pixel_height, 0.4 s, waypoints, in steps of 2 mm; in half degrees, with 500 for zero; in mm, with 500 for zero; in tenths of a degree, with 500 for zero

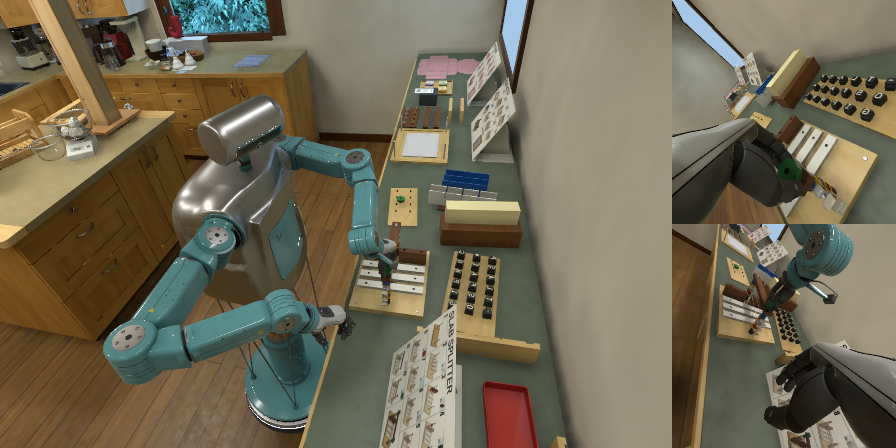R -84 819 562, 0 100 0, 87 0 50, 33, tips 15 23 124, 22 70 125, 4 71 125. L 74 853 813, -1 100 0, -50 0 -87, 27, tips 15 -26 124, 21 -68 126, 3 -68 125. Base. Camera 1893, -6 63 77, 100 9 0

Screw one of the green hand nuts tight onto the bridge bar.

R332336537500500500499t500500500i500499501m500500500 L385268520499565501485t501481494i500516495m501506498
